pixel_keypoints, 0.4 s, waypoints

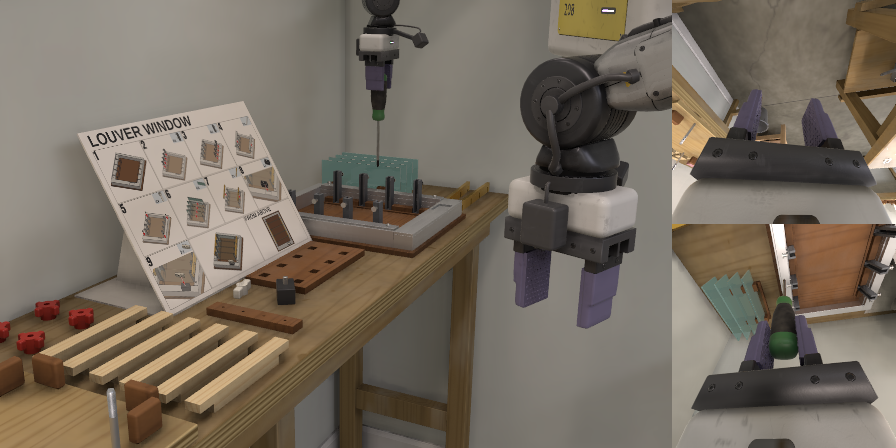R 91 -300 1634, 0 96 29, -45 26 -85, 29. L 199 66 672, 0 96 27, 66 21 -73, 52. Base. Camera 453, 0 -96 -28

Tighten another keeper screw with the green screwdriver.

R527203510526288503526289517 L735410500 B500500500
